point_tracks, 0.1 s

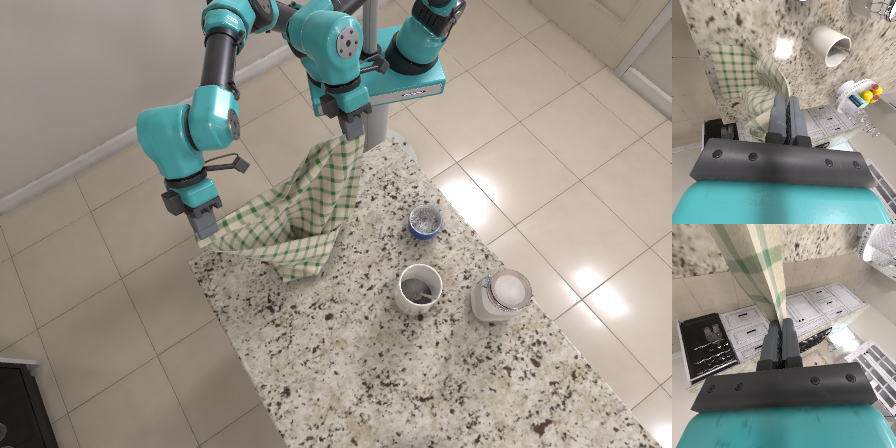R -244 9 767, 14 83 53, 71 29 -64, 3. L 34 -192 841, 21 68 71, 49 55 -67, 3. Camera 1072, -6 -37 -93
0: (183.0, 169.8, 0.703)
1: (201.6, 225.8, 0.775)
2: (207.7, 229.5, 0.760)
10: (340.2, 75.1, 0.756)
11: (354.6, 131.8, 0.833)
12: (348.9, 127.4, 0.848)

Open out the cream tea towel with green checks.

0: (177.1, 158.9, 0.686)
1: (196.8, 222.1, 0.743)
2: (202.3, 224.7, 0.725)
10: (342.4, 59.2, 0.731)
11: (359.6, 121.5, 0.797)
12: (354.5, 118.7, 0.812)
